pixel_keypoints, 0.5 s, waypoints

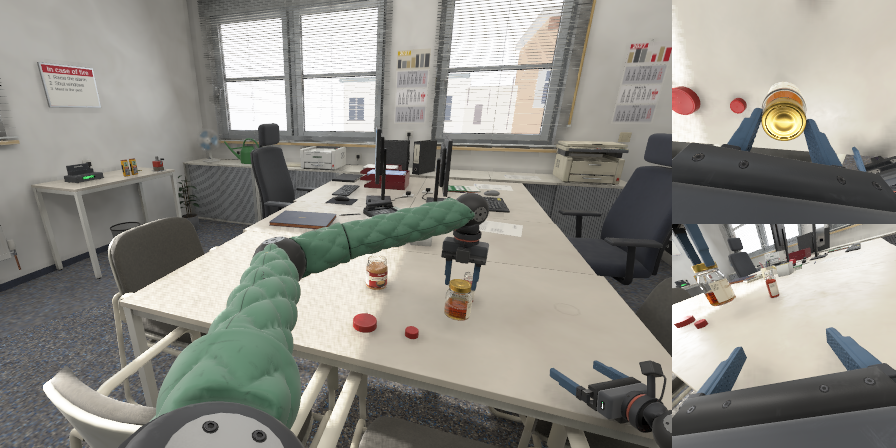R 559 340 774, -20 -14 97, 98 -7 19, 110. L 344 162 925, 0 95 31, 89 15 -44, 58. Camera 614, -1 -95 -32

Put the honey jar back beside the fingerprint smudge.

R794768500 L567505630575562632553556620
